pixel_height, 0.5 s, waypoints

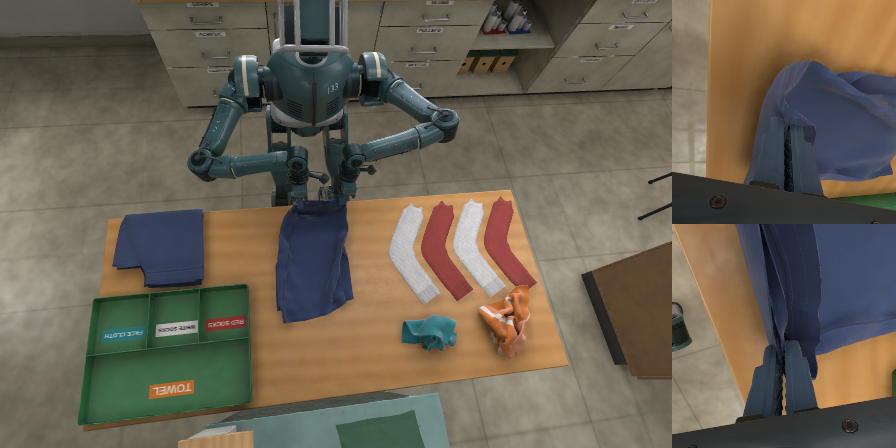R -32 1168 560, 3 96 -26, 12 -26 -96, 5. L 113 1167 576, -9 96 -27, 11 -26 -96, 3. Base. Camera 1323, 7 92 38, 100 -8 0

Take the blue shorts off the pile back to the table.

R298198054510500501495 L336195055510500501497 B500500500
